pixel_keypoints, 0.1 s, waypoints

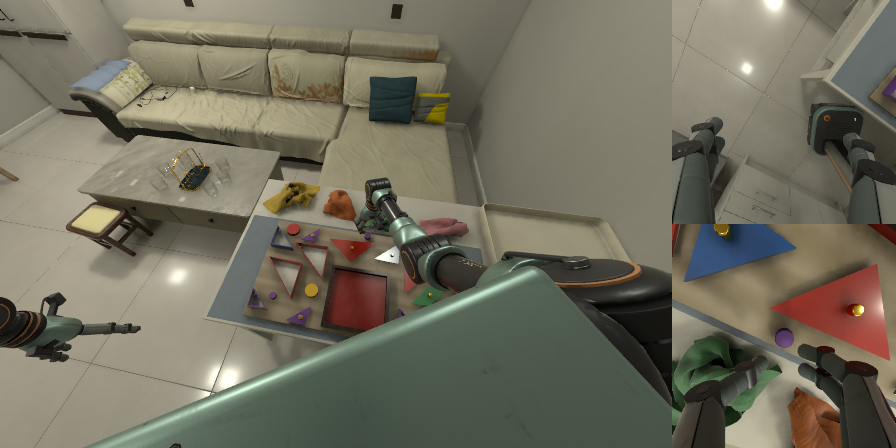R 134 16 939, -2 56 83, -94 27 -21, 32, tips 0 -26 145, 12 23 146, -12 23 146. L -573 281 540, 0 56 83, 94 -28 19, 126, tips 0 75 145, 12 -74 147, -12 -74 147. Base. Head -20 56. Camera 1635, 0 -56 -83

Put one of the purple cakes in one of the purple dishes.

R535478501534503499527506502t500506499i500497499m500497499 L210660500297655500228690500 B500500501 E502500
